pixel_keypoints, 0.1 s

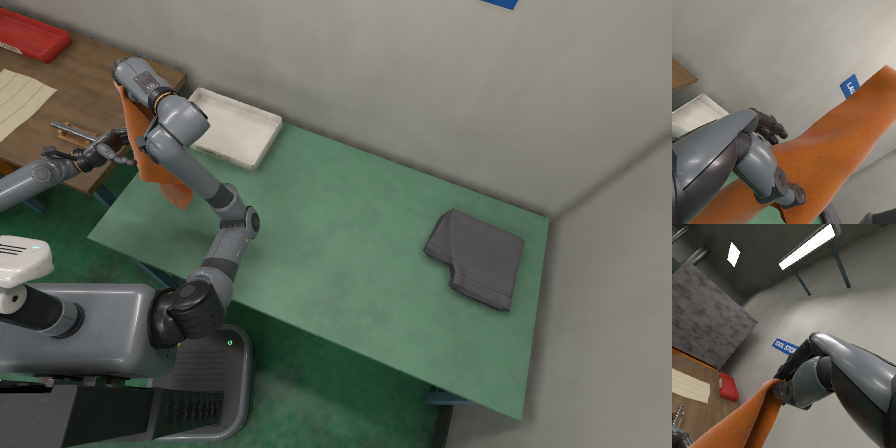R -463 -309 805, -60 -22 77, -40 -75 -53, 1, tips 17 37 124, 24 53 126, 6 54 125, -13 48 121. L -542 -208 1004, 98 19 -1, -17 88 -44, 75, tips 16 -1 123, 28 -92 125, 6 -93 125, -17 -93 121. Base. Camera 1162, 8 -44 -90

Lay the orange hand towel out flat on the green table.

R300283500293294498288285502t503529487i498480491m500489495r500500500 L262374499298404502310368497t501493500i499506500m500505500r500504500 B500500500
